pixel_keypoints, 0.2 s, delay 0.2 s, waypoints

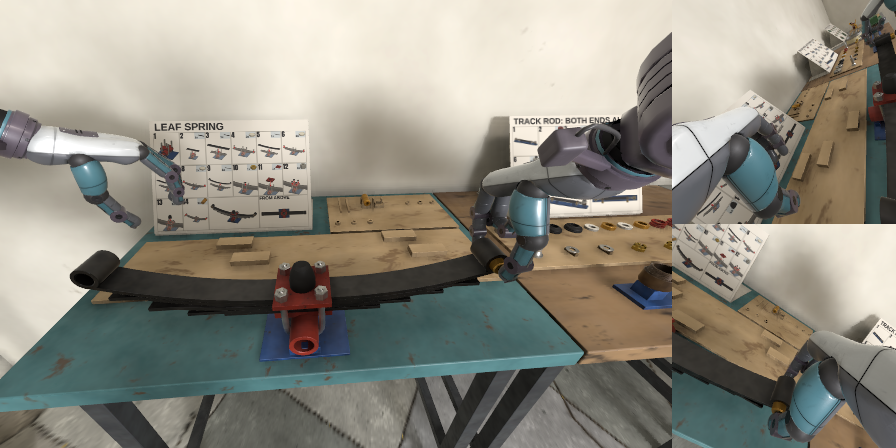R 232 42 383, 0 86 52, -5 -52 86, 35, tips 22 20 153, 21 96 155, 9 54 93. L -335 -33 475, 19 73 66, -69 57 -45, 57, tips 21 -19 153, 30 -97 155, 6 -96 155. Base. Head -4 31. Camera 386, 0 -86 -52

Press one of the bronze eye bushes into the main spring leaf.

R684424508666558502643523511t500500500i500500500m500500500 L268381499298487502337456497t500500500i500499500m500500500 B500500500
